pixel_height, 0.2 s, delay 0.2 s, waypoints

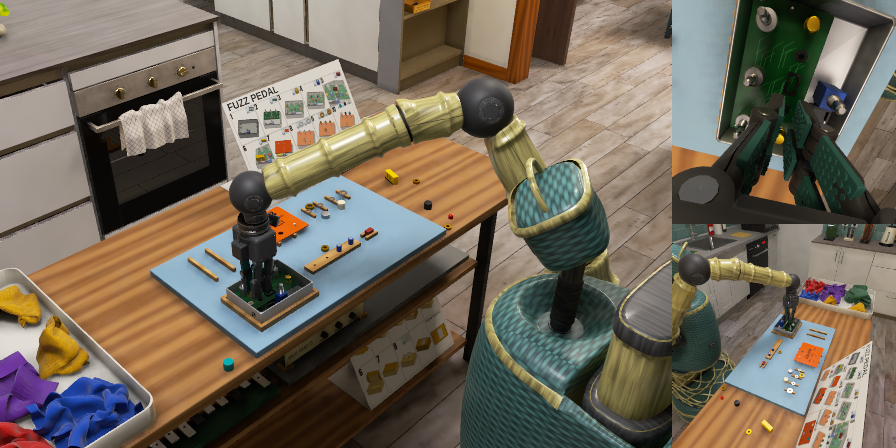R -166 1003 1235, 0 100 0, 71 0 -71, 11. Base. Camera 1080, 0 57 83, 100 0 0

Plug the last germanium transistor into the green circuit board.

R255289067500500500489 B500500500
